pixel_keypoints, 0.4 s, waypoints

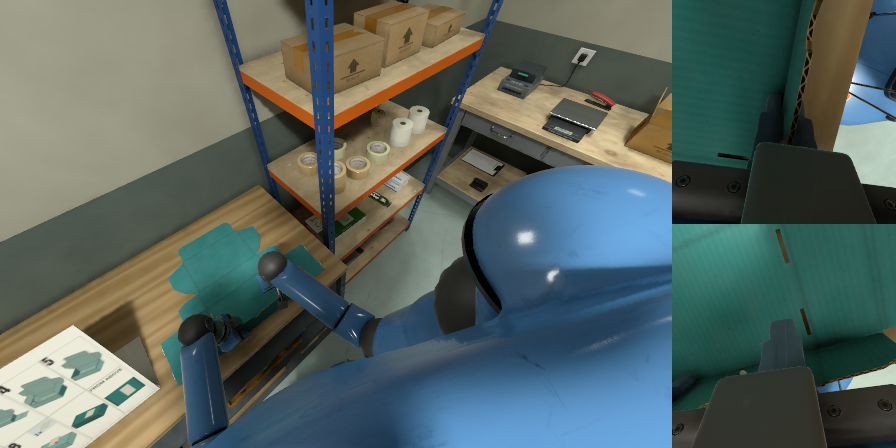R -204 202 839, -18 42 89, 83 -41 37, 0. L -295 352 798, 19 43 88, 67 61 -44, 7. Base. Camera 872, 0 -59 -81

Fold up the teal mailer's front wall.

R449580462446593470453589468 L380651512404660510403653506 B500500500
